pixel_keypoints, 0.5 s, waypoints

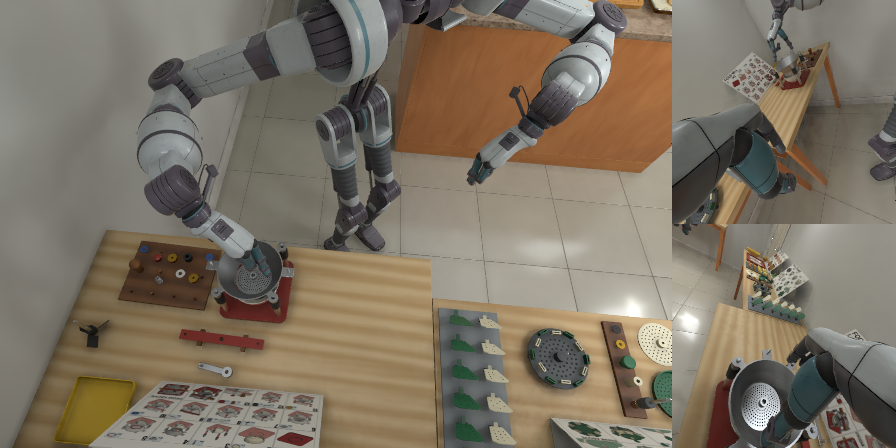R -224 84 982, 3 51 86, 82 48 -32, 82, tips 22 -13 152, 22 125 154, 8 54 94. L 407 -137 1117, -6 49 87, 79 -51 34, 23, tips 21 -28 153, 22 -88 154, 9 -54 93. Base. Camera 1113, 3 -50 -87

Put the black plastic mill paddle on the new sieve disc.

R386539441391557448410592446t500517502i499488500m500500499 L660384500648420501636432499t500500500i500500500m500500500 B500500500
